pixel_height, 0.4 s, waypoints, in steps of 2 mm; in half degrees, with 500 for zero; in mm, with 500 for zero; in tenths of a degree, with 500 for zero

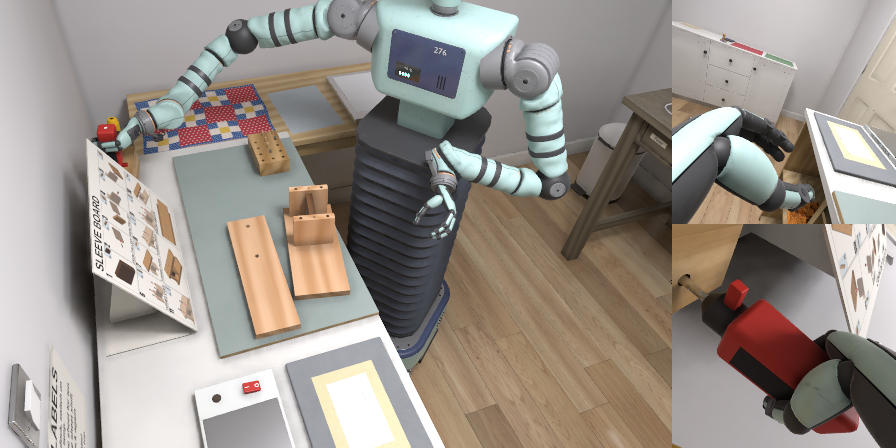R -574 825 1099, -99 11 -7, 6 -4 -100, 16, tips 13 28 101, 19 69 109, 4 43 102. L 253 862 869, -69 43 -58, -65 -3 76, 36, tips 13 -15 105, 18 -64 106, 4 -64 105. Base. Camera 1867, 3 70 71, 100 -5 0

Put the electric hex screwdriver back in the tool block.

R095142521500500499485t506536480i499479497m500493496 L424226502500500500501t500501500i500500500m500499500 B500500500
